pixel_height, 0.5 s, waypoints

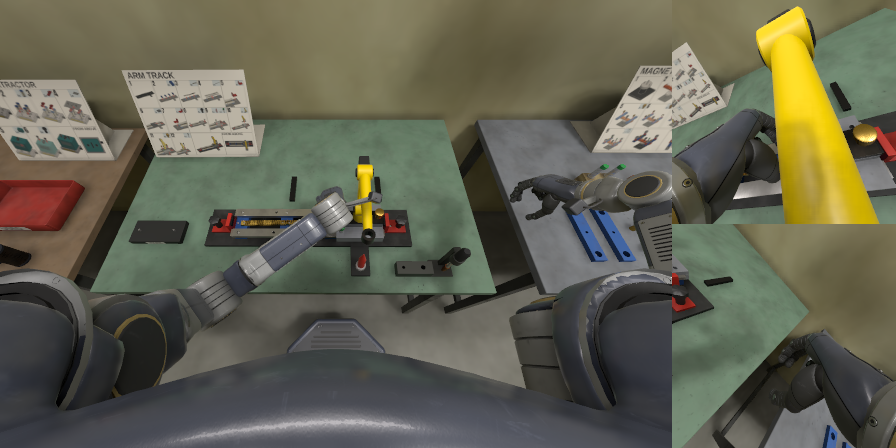R 508 553 344, 0 100 0, -26 0 97, 43, tips 15 18 124, 24 76 125, 6 75 125, -10 41 66, -21 39 60. L 16 630 375, 18 98 5, 24 0 -97, 19, tips 15 -30 124, 24 -64 125, 6 -63 125, -10 -40 64, -21 -40 57. Base. Head 0 62. Camera 745, 0 88 47, 100 0 0

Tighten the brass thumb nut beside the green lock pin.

R523206193500500500500t500500500i500500500m500500500r500500500l500500499 L340210115500548500484t504466485i497516494m500516493r500500495l500499496 B500500500 E500500
